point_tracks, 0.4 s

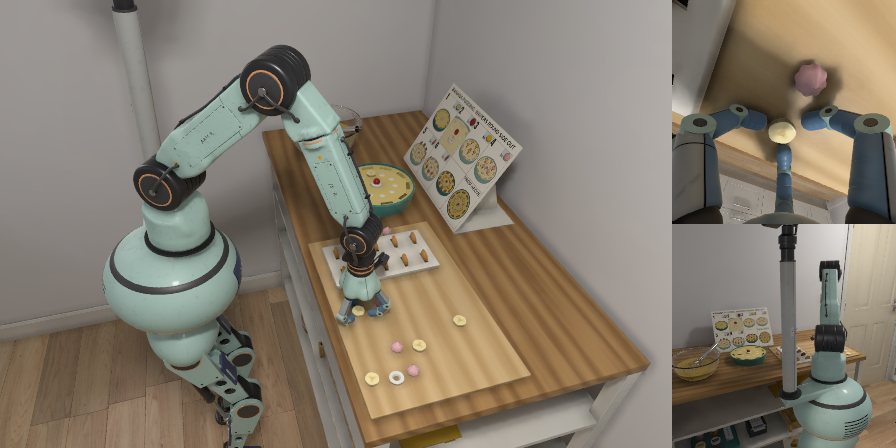R 55 213 1173, 1 77 63, 33 60 -73, 42, tips 0 -29 132, 25 14 132, -25 14 132. Base. Camera 921, 0 -77 -63
0: (359.2, 277.0, 1.097)
1: (353.4, 303.1, 1.195)
2: (362.9, 321.9, 1.150)
3: (0.000, -0.029, 0.132)
4: (0.025, 0.014, 0.132)
5: (-0.025, 0.014, 0.132)
base: (0.000, 0.000, 0.000)

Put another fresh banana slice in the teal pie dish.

0: (358.9, 277.5, 1.097)
1: (353.8, 304.9, 1.192)
2: (361.7, 320.6, 1.155)
3: (0.000, -0.023, 0.133)
4: (0.020, 0.012, 0.132)
5: (-0.020, 0.012, 0.132)
